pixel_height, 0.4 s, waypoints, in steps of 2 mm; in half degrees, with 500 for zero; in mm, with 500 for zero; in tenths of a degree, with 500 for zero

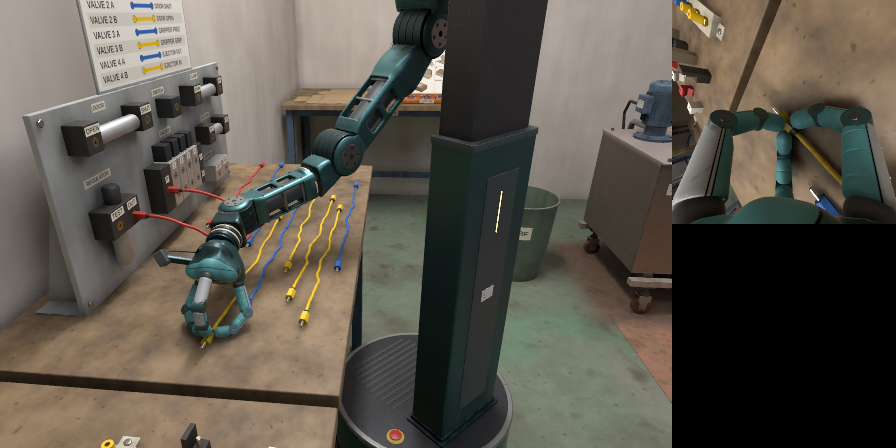R -218 480 611, -8 75 -66, 9 66 74, 12, tips 0 -8 137, 15 9 136, -15 9 136. Base. Camera 1290, -1 42 91, 100 2 0

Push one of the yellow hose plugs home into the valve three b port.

R207337404500499500488t500502497i494497497m506497497 B500500500
